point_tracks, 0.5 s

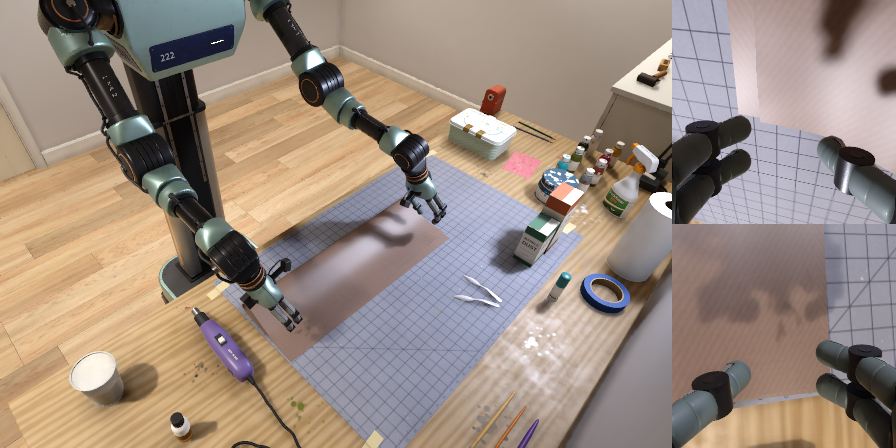R -117 208 985, 33 64 69, 67 35 -65, 40, tips 0 -29 145, 12 28 147, -12 28 147. L 264 -30 1251, 33 64 70, -67 -36 65, 41, tips 0 30 146, 12 -28 147, -12 -28 147. Camera 916, 4 -72 -70
0: (259.2, 286.2, 0.902)
1: (275.6, 308.6, 1.004)
2: (291.4, 321.5, 0.965)
3: (0.000, -0.029, 0.145)
4: (0.012, 0.028, 0.147)
5: (-0.012, 0.028, 0.147)
10: (418.8, 183.3, 1.168)
11: (418.7, 209.1, 1.271)
12: (435.8, 216.3, 1.231)
13: (0.000, 0.030, 0.146)
14: (0.012, -0.028, 0.147)
15: (-0.012, -0.028, 0.147)

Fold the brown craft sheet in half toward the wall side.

0: (263.4, 283.1, 0.904)
1: (268.9, 298.3, 1.028)
2: (297.1, 330.1, 0.949)
3: (0.000, -0.063, 0.145)
4: (0.012, 0.062, 0.147)
5: (-0.012, 0.062, 0.146)
10: (420.1, 182.0, 1.167)
11: (409.4, 203.8, 1.290)
12: (440.4, 222.4, 1.212)
13: (0.000, 0.064, 0.146)
14: (0.012, -0.062, 0.147)
15: (-0.012, -0.062, 0.146)
